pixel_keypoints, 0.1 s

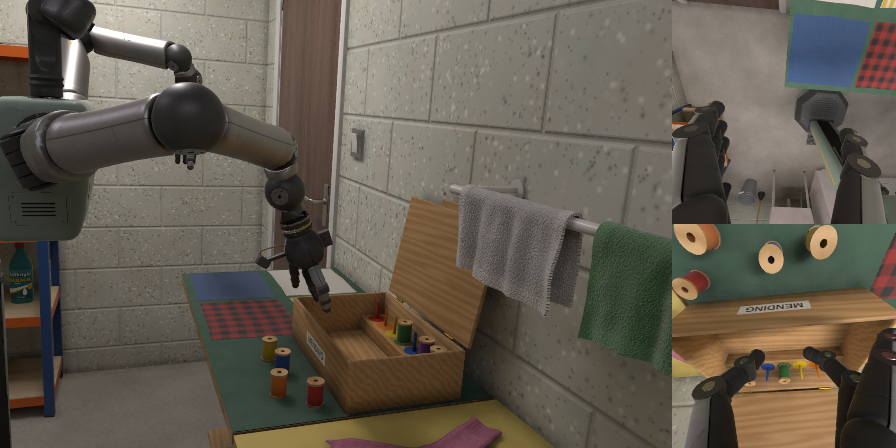R -32 150 1161, 28 91 30, -33 -21 92, 44, tips 0 -32 145, 23 101 131, 0 30 146, -23 102 129. L -437 -184 1707, -6 98 20, 33 21 -92, 126, tips 0 76 145, 23 -74 147, 0 -74 147, -23 -74 147. Base. Camera 527, 6 -98 -20

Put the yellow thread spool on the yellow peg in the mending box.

R448527507470615504461598509t500500500i500502498m500500500r500500500 L352344500355410500350402500 B500500500
